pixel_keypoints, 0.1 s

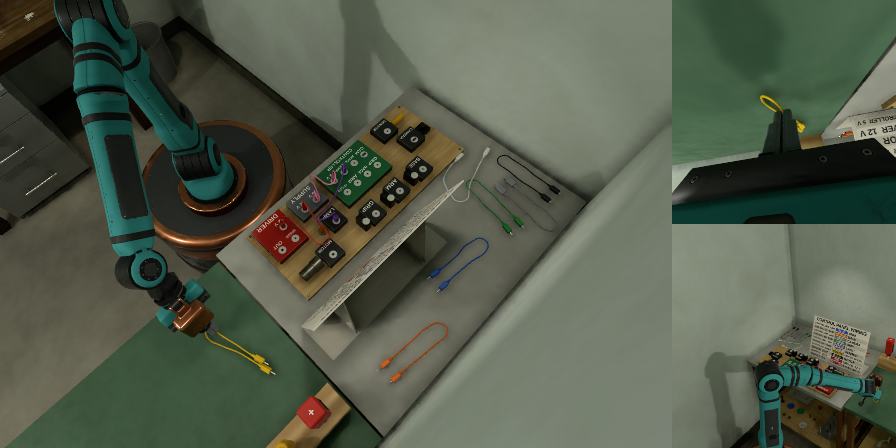R -299 251 1005, 52 68 51, 66 -70 27, 1. Camera 1019, -7 -43 -90

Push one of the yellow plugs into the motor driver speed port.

R335592518367642517371636514
